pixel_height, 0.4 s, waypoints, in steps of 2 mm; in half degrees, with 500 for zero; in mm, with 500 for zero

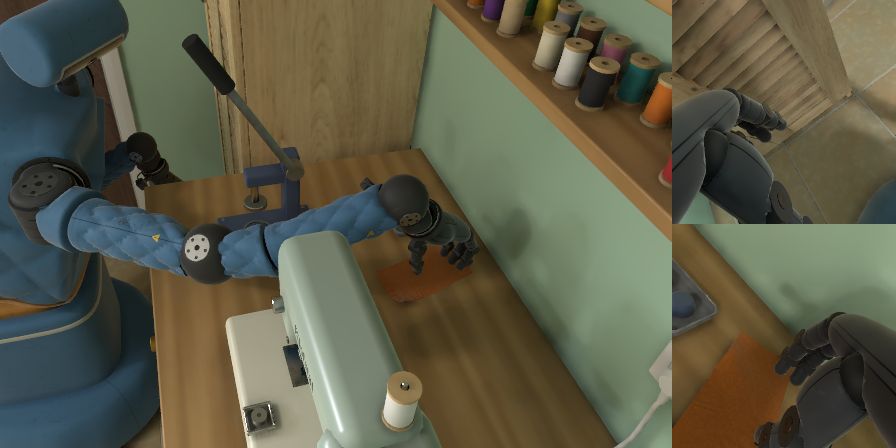R 199 710 677, 1 100 1, 86 -1 52, 49, tips 17 14 124, 26 79 125, 6 80 125, -15 79 121. L -390 1029 1105, -33 94 -9, -90 -34 -26, 96, tips 17 13 122, 29 -106 123, 6 -107 125, -18 -107 121. Camera 1524, 3 68 73, 100 -4 0

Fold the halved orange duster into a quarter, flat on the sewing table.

R431275387499498501501t500500500i500499501m500499500r500499500 L169217248
